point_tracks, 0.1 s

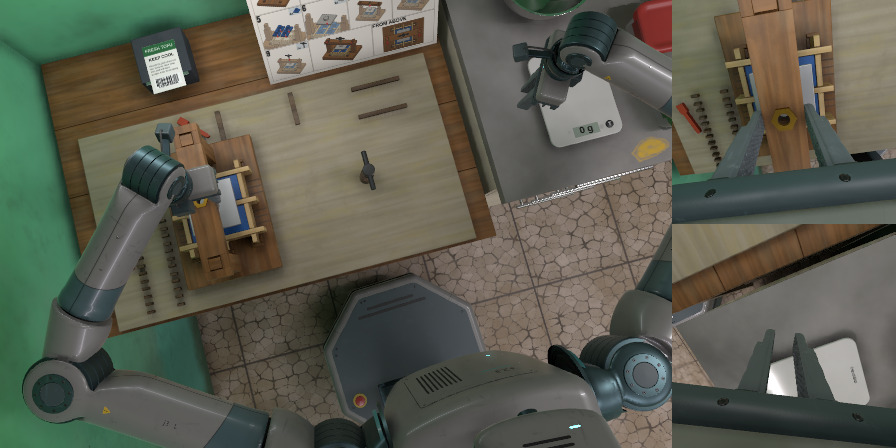R 401 -268 1066, 0 10 100, 26 -96 9, 24. L -268 -46 1002, -1 10 100, 97 -24 3, 52. Base. Camera 1199, 0 -10 -100
0: (549.5, 73.6, 0.946)
1: (523.1, 105.8, 1.064)
2: (527.9, 86.1, 1.068)
10: (181.3, 189.8, 0.882)
11: (217.0, 195.1, 1.003)
12: (181.5, 203.9, 1.001)
base: (0.000, 0.000, 0.000)

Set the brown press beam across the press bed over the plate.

0: (549.7, 73.6, 0.946)
1: (523.2, 105.8, 1.064)
2: (528.0, 86.1, 1.068)
10: (182.0, 190.4, 0.888)
11: (215.0, 196.2, 1.009)
12: (184.7, 203.7, 1.007)
